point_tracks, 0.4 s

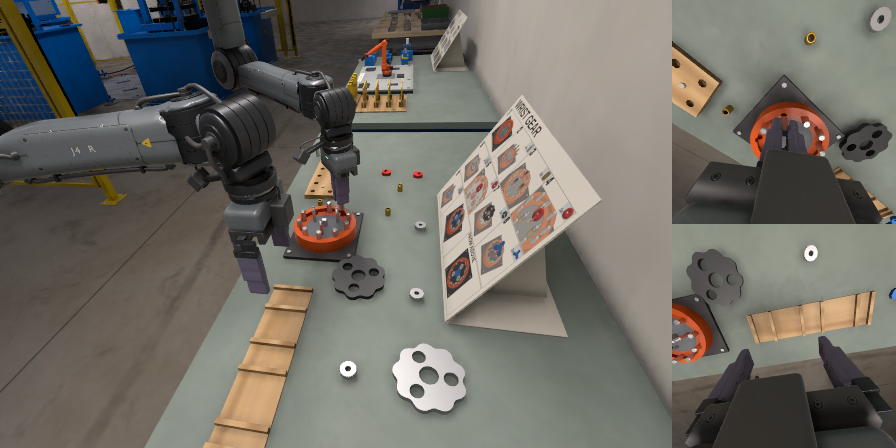R -101 57 525, 7 80 59, -18 60 -78, 94. L 12 -64 798, 8 80 59, 38 53 -76, 11. Base. Camera 506, -7 -80 -59
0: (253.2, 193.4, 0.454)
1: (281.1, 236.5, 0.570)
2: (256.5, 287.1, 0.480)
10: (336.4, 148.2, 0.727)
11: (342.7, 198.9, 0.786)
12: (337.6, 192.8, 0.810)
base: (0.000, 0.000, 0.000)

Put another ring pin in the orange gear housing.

10: (337.1, 155.1, 0.738)
11: (342.4, 203.4, 0.801)
12: (339.0, 199.4, 0.816)
